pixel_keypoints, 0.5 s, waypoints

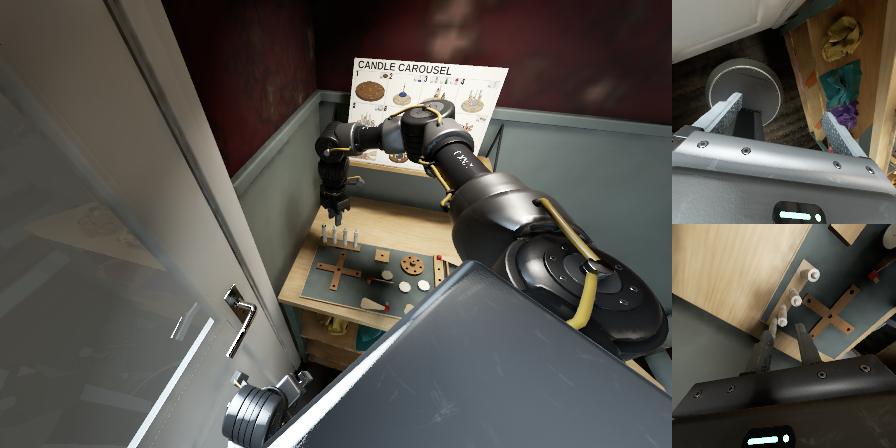R -4 -18 830, 0 69 73, 53 61 -58, 32. L -111 409 565, 9 49 87, 72 -64 28, 110. Base. Head -38 47. Camera 752, 0 -69 -73

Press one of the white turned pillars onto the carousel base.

R498453509494486509502500509 L436771499473724499430793500 B500500500
